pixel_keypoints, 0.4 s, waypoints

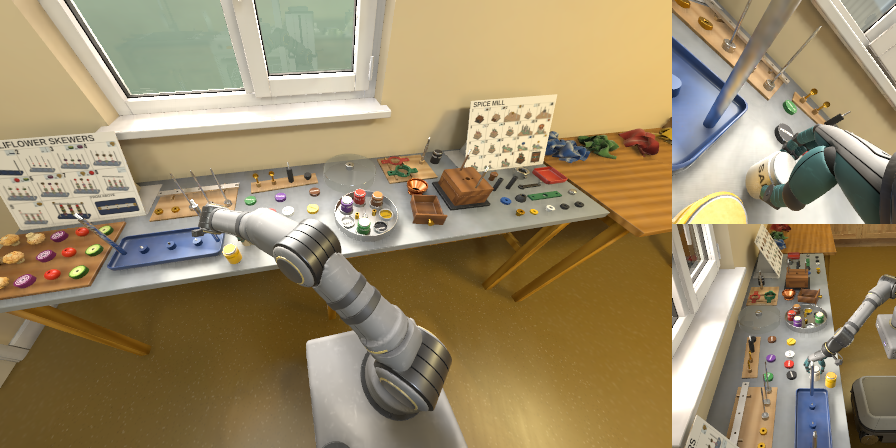R -309 32 756, 0 66 75, -3 -75 66, 37, tips 13 14 104, 18 63 105, 3 63 105. Base. Camera 636, 0 -66 -75

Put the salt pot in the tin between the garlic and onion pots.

R441451489445499497450485484t500521496i499486497m500492498
